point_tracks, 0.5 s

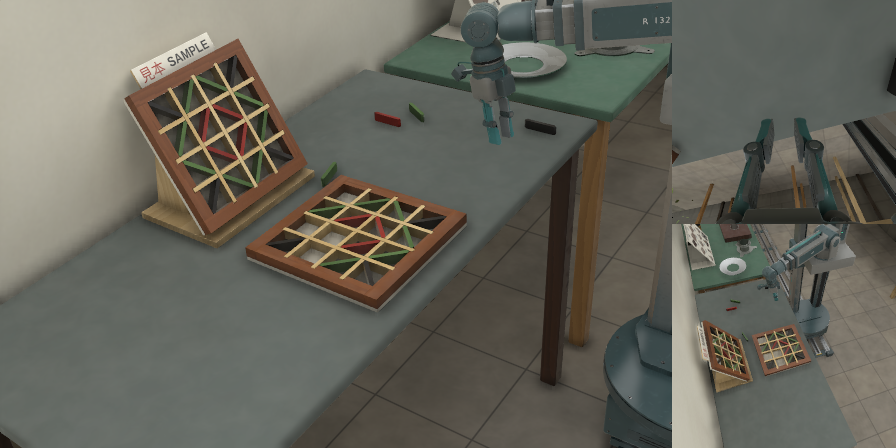R 333 -184 1717, 25 86 45, 77 -46 44, 24. Camera 910, -9 -83 -56
0: (489.8, 76.8, 1.663)
1: (492.3, 136.7, 1.708)
2: (507.2, 127.7, 1.727)

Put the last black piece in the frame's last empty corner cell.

0: (521.9, 56.2, 1.756)
1: (528.0, 112.5, 1.803)
2: (538.2, 102.5, 1.826)
